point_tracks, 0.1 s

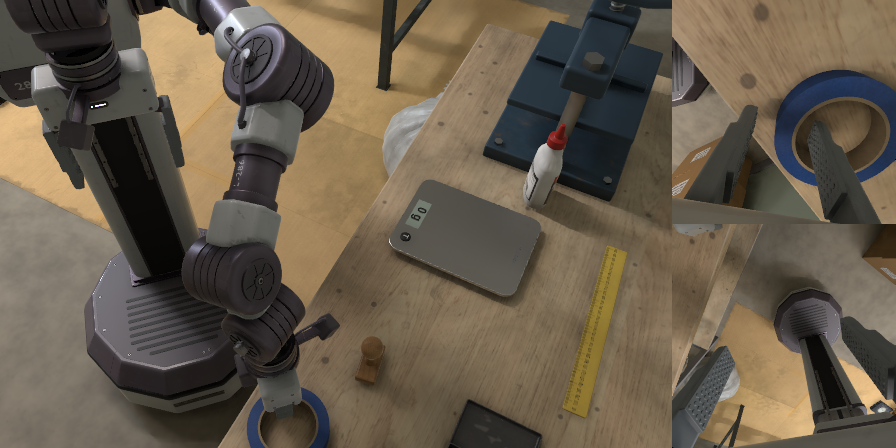R -242 -69 711, 0 59 81, -96 23 -17, 104. L -80 240 864, 0 59 81, 29 77 -57, 48. Camera 854, 0 -59 -80
0: (93.6, 83.1, 0.615)
1: (179.9, 152.0, 0.722)
2: (71.4, 175.2, 0.701)
10: (271.0, 358.2, 0.767)
11: (284.2, 416.4, 0.844)
12: (272.9, 371.6, 0.883)

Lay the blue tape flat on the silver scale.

0: (93.8, 82.9, 0.615)
1: (180.0, 151.8, 0.722)
2: (71.5, 175.1, 0.701)
10: (271.7, 356.9, 0.769)
11: (284.8, 415.0, 0.846)
12: (273.4, 370.4, 0.885)
